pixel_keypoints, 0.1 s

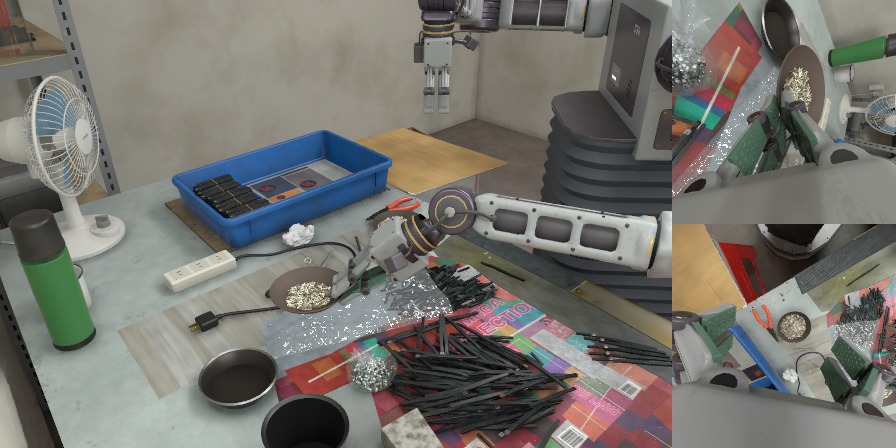R 219 -264 1245, 6 86 50, -15 50 -85, 112. L 15 106 963, -74 56 38, -67 -65 -35, 7. Camera 1416, -6 -87 -50

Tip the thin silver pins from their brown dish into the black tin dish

R600237500598306500598335500 L561538500502588500510600498
